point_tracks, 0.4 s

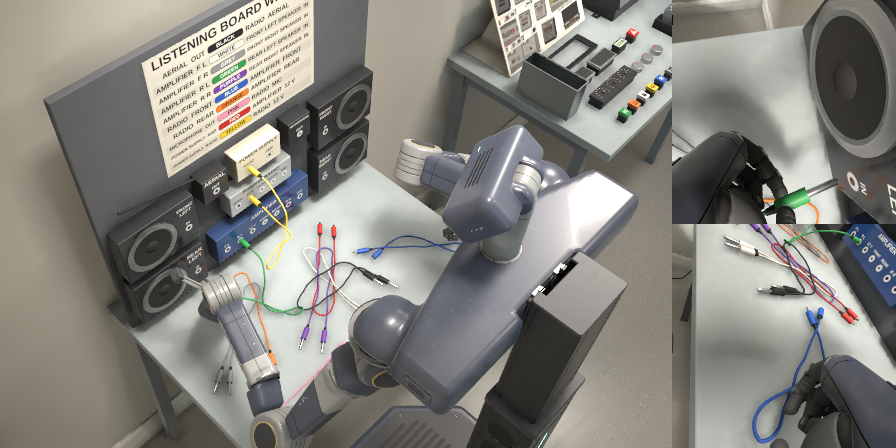R 326 39 1937, -1 64 77, -99 11 -10, 13, tips 18 27 106, 17 66 108, 7 43 74, -10 40 66, -21 39 60. L -272 147 1749, 9 -39 92, 42 -82 -39, 1, tips 18 -35 106, 19 -56 108, 7 -46 62, -10 -43 55, -22 -42 51. Base. Camera 1571, 2 -62 -79
0: (468.3, 207.8, 1.845)
1: (467.9, 237.5, 1.939)
2: (455.6, 239.0, 1.936)
3: (0.018, 0.027, 0.106)
4: (0.017, 0.066, 0.108)
5: (0.007, 0.043, 0.074)
6: (-0.010, 0.040, 0.066)
7: (-0.021, 0.039, 0.060)
10: (204.9, 312.0, 1.639)
11: (219.6, 282.8, 1.745)
12: (216.3, 290.0, 1.753)
13: (0.018, -0.035, 0.106)
14: (0.019, -0.056, 0.108)
15: (0.007, -0.046, 0.062)
16: (-0.010, -0.043, 0.055)
17: (-0.022, -0.042, 0.051)
base: (0.000, 0.000, 0.000)

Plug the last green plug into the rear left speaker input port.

0: (450.7, 189.3, 1.814)
1: (455.2, 227.8, 1.888)
2: (442.0, 227.7, 1.891)
5: (0.007, 0.044, 0.074)
6: (-0.010, 0.040, 0.065)
7: (-0.021, 0.039, 0.059)
10: (204.7, 312.0, 1.639)
11: (219.4, 283.0, 1.745)
12: (216.3, 289.8, 1.753)
13: (0.019, -0.051, 0.098)
14: (0.023, -0.039, 0.096)
16: (-0.011, -0.044, 0.055)
17: (-0.021, -0.041, 0.051)
